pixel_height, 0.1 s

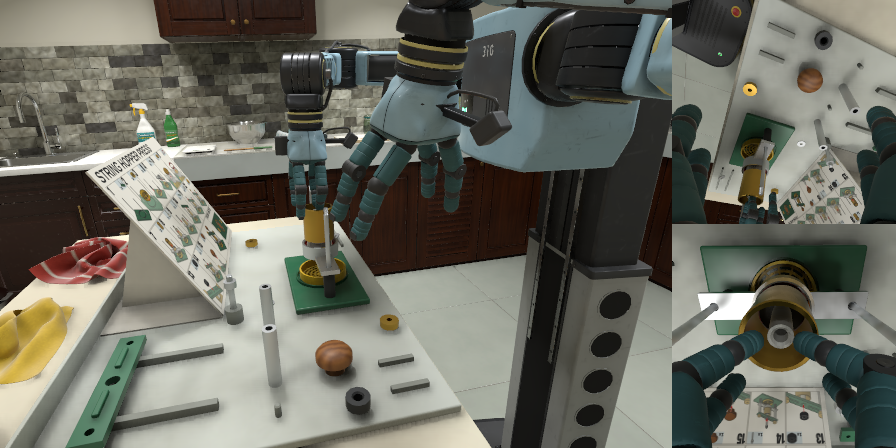R -60 203 678, -4 100 -1, 22 0 -98, 20, tips 19 -21 130, 19 14 127, -19 38 131, -19 -38 131. L 63 126 404, -15 97 22, -83 0 -56, 112, tips 18 66 131, 19 -66 131, -19 -66 131, -19 66 131. Base. Camera 377, -1 34 94, 100 4 0

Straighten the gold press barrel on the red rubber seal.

R307205171500500500592t501450495i500571489m500500500r500500500 L398204250t500500500i500501500m500501500r500499500 B500500500
